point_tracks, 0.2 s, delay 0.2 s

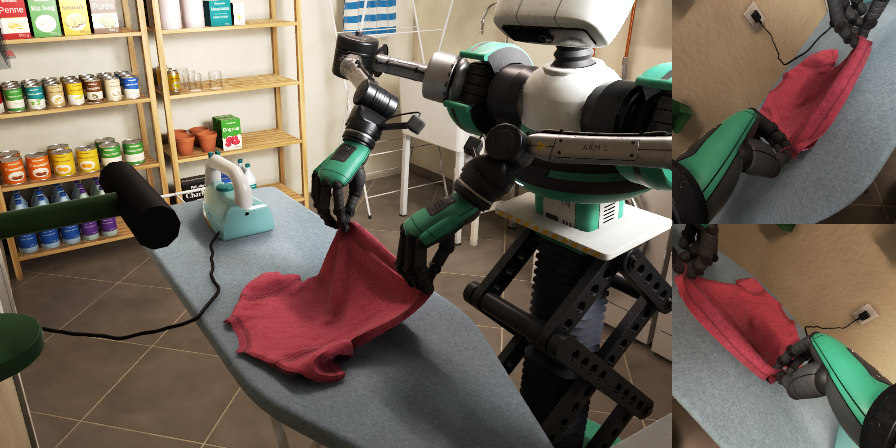R 15 -4 1063, 2 93 38, -67 29 -68, 0, tips 16 48 121, 25 57 125, 4 56 124, -12 51 122, -28 53 109. L 131 78 885, 3 92 39, 100 -6 6, 0, tips 14 -45 121, 18 -58 125, 4 -56 124, -12 -52 122, -28 -53 110. Base. Camera 1388, -2 -92 -38
0: (342.6, 154.5, 1.018)
1: (347.4, 219.2, 1.070)
2: (339.8, 222.5, 1.057)
3: (0.016, 0.048, 0.121)
4: (0.025, 0.057, 0.125)
5: (0.004, 0.056, 0.124)
6: (-0.012, 0.051, 0.122)
7: (-0.028, 0.053, 0.109)
10: (427.4, 199.8, 0.838)
11: (431.9, 276.3, 0.885)
12: (418.3, 277.2, 0.884)
13: (0.014, -0.045, 0.121)
14: (0.018, -0.058, 0.125)
15: (0.004, -0.056, 0.124)
16: (-0.012, -0.052, 0.122)
17: (-0.028, -0.053, 0.110)
base: (0.000, 0.000, 0.000)

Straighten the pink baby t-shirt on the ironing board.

0: (353.1, 167.3, 1.046)
1: (357.5, 229.6, 1.099)
2: (350.5, 233.1, 1.085)
3: (0.019, 0.073, 0.107)
4: (0.020, 0.038, 0.117)
5: (0.005, 0.049, 0.121)
10: (436.4, 210.2, 0.863)
11: (440.4, 284.1, 0.910)
12: (427.2, 284.8, 0.909)
13: (0.020, -0.071, 0.107)
14: (0.020, -0.039, 0.117)
15: (0.004, -0.049, 0.121)
